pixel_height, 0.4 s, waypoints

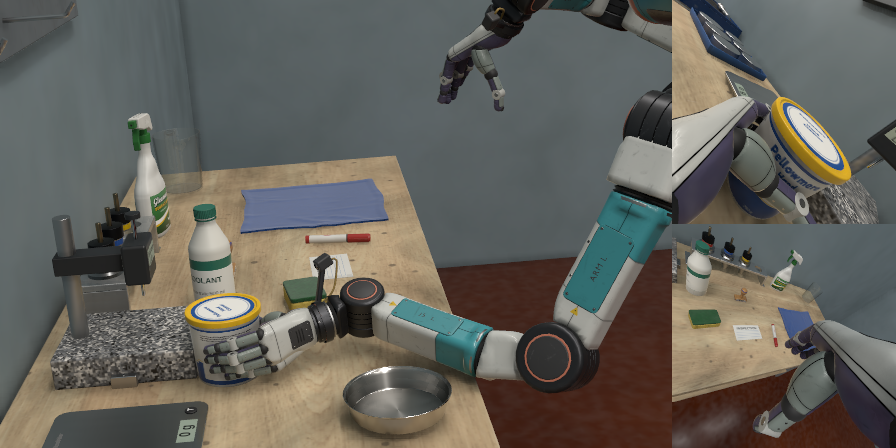R 201 374 1723, 0 100 0, -73 0 68, 93, tips 15 -10 122, 21 103 119, 4 105 123, -13 105 119, -28 101 98. L -219 651 1434, -95 15 29, 29 0 96, 93, tips 15 35 107, 21 -105 118, 4 -99 122, -13 -100 119, -28 -95 102. Camera 714, -2 32 95, 100 7 0

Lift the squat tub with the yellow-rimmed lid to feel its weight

R469100340 L223336063500500500491t502466517i499526505m500521500r501507501l500501500
